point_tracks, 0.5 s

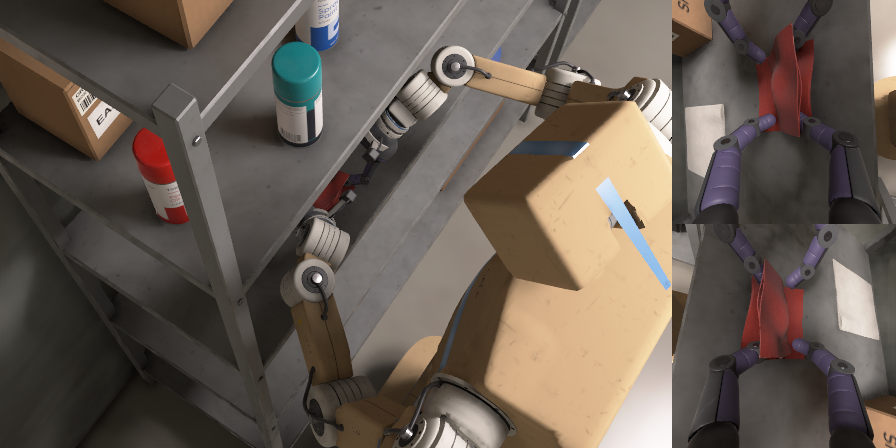R -7 -91 1783, -65 55 53, -73 -65 -23, 19, tips 0 -18 146, 0 18 146. L -46 -20 1750, -11 -22 97, 73 65 23, 19, tips 0 18 146, 0 -18 146. Camera 2578, 0 -40 -91
0: (375.2, 134.4, 1.720)
1: (338.8, 180.4, 1.787)
2: (323.3, 166.4, 1.778)
3: (0.000, -0.018, 0.146)
4: (0.000, 0.018, 0.146)
10: (315.3, 227.0, 1.633)
11: (317.3, 219.1, 1.754)
12: (301.4, 204.9, 1.745)
13: (0.000, 0.018, 0.146)
14: (0.000, -0.018, 0.146)

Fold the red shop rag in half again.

0: (372.8, 132.8, 1.720)
1: (336.2, 178.6, 1.787)
2: (321.3, 165.2, 1.779)
3: (0.000, -0.017, 0.146)
4: (0.000, 0.016, 0.146)
10: (314.0, 226.3, 1.633)
11: (315.9, 218.2, 1.753)
12: (300.3, 204.4, 1.745)
14: (0.000, -0.017, 0.146)
